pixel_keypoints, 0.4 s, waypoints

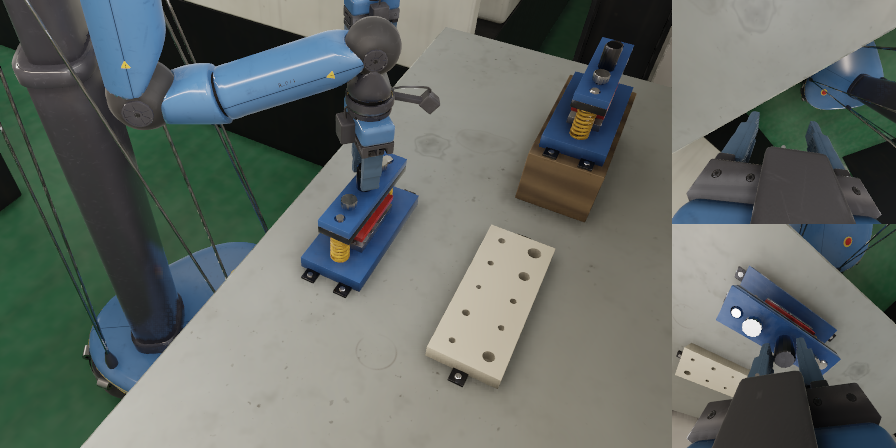R 47 -81 961, -1 69 73, -27 -70 66, 35. L 66 -342 1203, -1 68 73, -94 25 -24, 68. Base. Camera 789, 0 -69 -73

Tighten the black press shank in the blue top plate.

R532330500539438503518408497 B500500500
